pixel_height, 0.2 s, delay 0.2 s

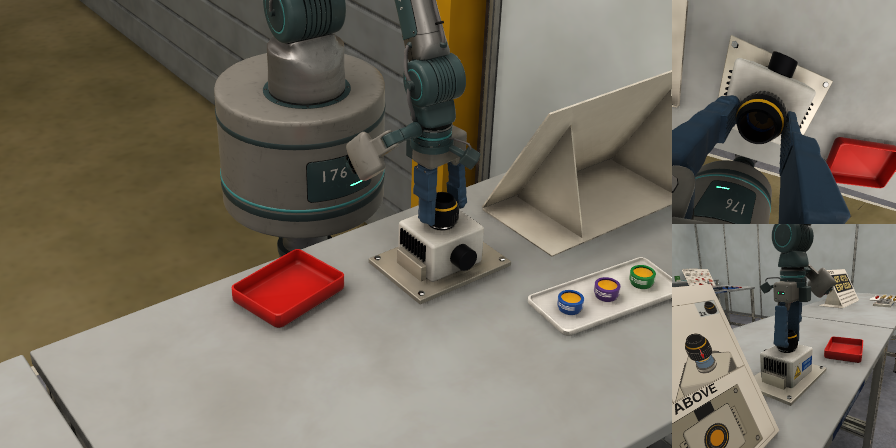R 143 969 1533, 0 100 0, -78 0 -63, 54. Base. Camera 1082, -1 54 84, 100 1 0

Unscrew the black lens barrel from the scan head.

R429213113500499500490 B500500500
